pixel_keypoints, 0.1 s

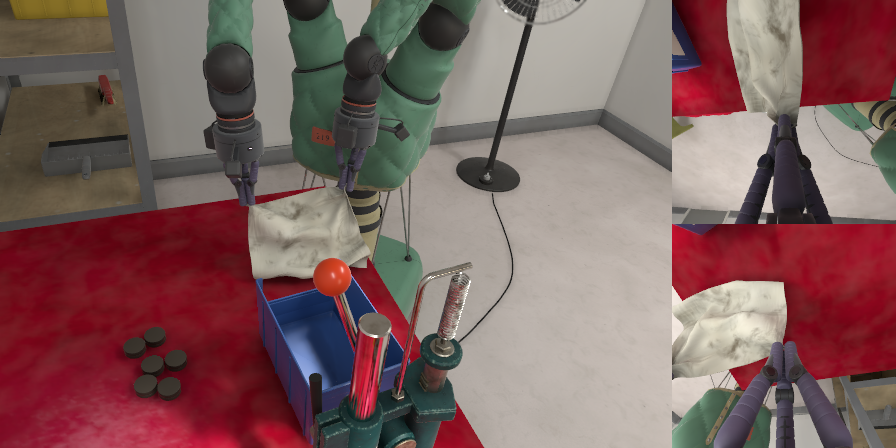R -165 -47 1006, 3 82 57, -82 34 -46, 4. L 22 -79 1066, -12 86 50, -65 -45 62, 4. Camera 1442, 7 -80 -60

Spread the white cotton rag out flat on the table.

R399391567410470561402474565 L508369568496447561505455559
